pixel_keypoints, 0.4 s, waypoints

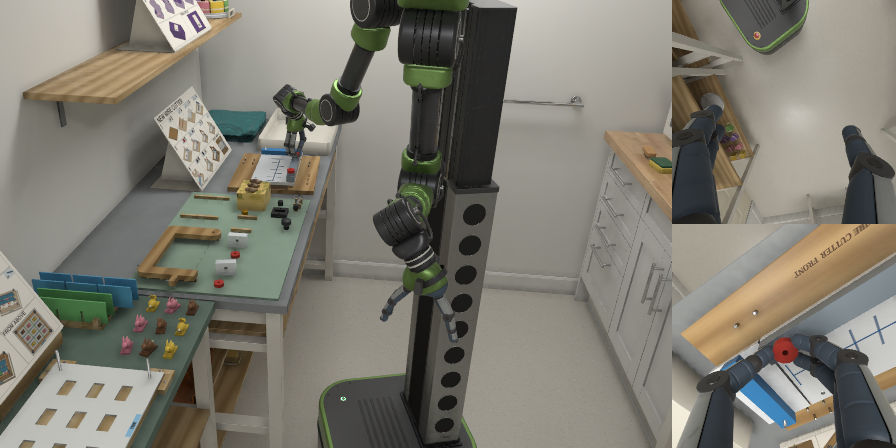R -153 -273 2404, -5 90 43, -51 35 -79, 17, tips 0 -18 145, 12 16 146, -12 16 145. L 173 207 1310, -4 86 51, 88 27 -39, 126, tips 0 75 145, 12 -74 147, -12 -74 147. Base. Camera 949, 3 -89 -46

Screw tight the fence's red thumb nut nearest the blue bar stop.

R460346499462391496458393504t500516494i500489496m500490496 L588577500 B500500500
